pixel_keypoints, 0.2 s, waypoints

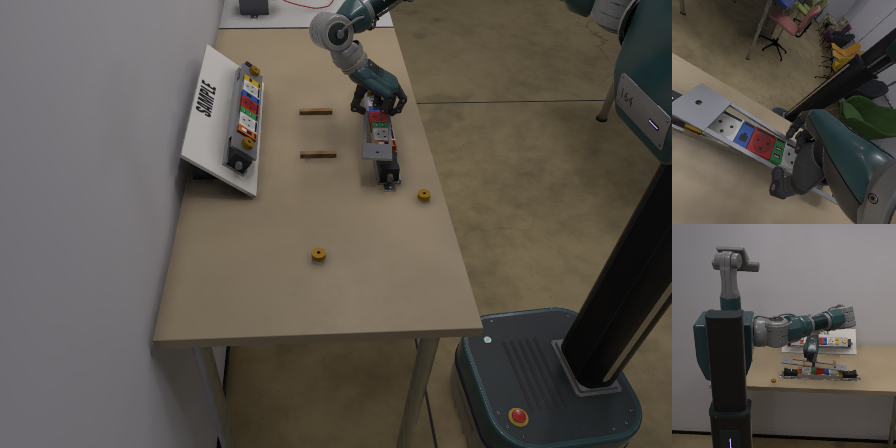R 92 -243 1205, -2 70 72, 100 5 -2, 33, tips 16 14 111, 15 79 112, 7 45 63, -10 43 57, -22 42 52. Base. Camera 744, 2 -71 -70

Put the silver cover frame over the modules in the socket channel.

R547257517534329516551329517t501518496i502482495m500500500r500500501l500500500 B500500500
